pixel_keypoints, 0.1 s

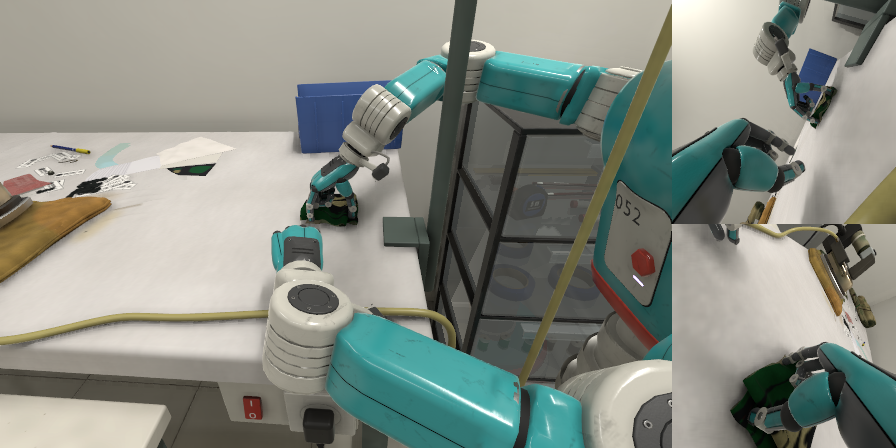R -8 -13 533, 7 85 52, -100 9 -1, 35, tips 10 0 82, 9 61 83, 4 29 49, -7 27 43, -14 26 40. L -41 40 408, -23 26 94, -4 96 -27, 3, tips 10 -22 82, 10 -40 83, 4 -29 49, -6 -27 44, -14 -26 39. Camera 1058, -3 -85 -52

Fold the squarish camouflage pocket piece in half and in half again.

R488368497511481498478484498t501499500i500497500m500500500r500500500l500499499 L483515502463567500465533503t500500500i500500500m500500500l501500500
